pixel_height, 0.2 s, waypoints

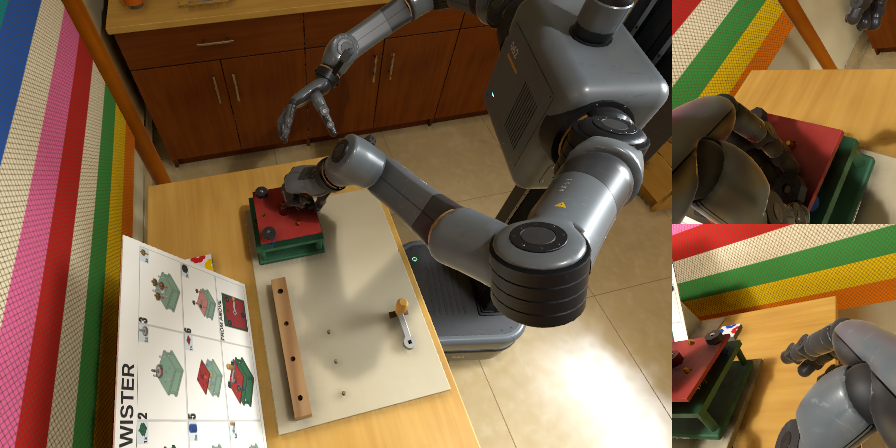R -50 712 729, 13 60 -79, -99 3 -13, 96, tips 17 -13 122, 29 106 123, 6 107 125, -18 107 121. L -46 711 523, 0 100 0, 93 0 -37, 22, tips 16 -25 124, 25 -65 125, 6 -62 125, -13 -40 66. Base. Camera 827, 2 84 55, 100 -2 0

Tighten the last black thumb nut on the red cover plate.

R308133116t500500500 L307201116500500500483t501486497i499507498m500503498r500500497 B500500500
